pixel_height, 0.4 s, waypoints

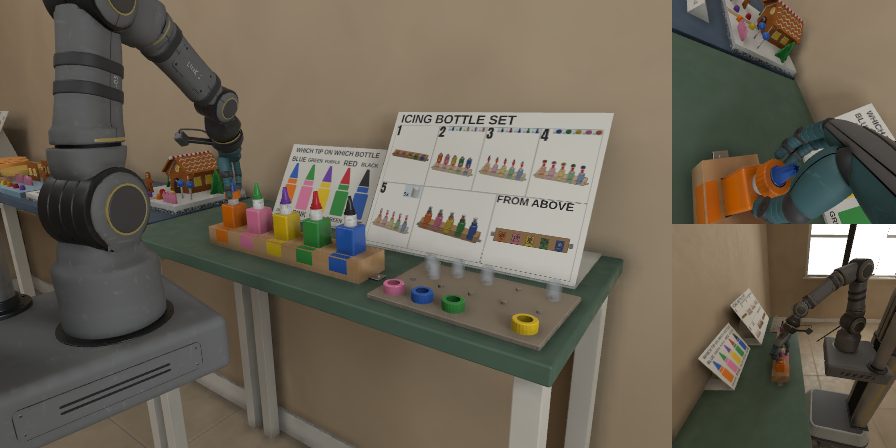R -232 212 1025, 0 100 0, 1 0 100, 42, tips 13 12 105, 21 67 105, 5 67 105. Base. Camera 329, -1 28 96, 100 4 0

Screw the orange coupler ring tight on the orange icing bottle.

R231190118500407500501t500499500i500500500m500500500 B500500500
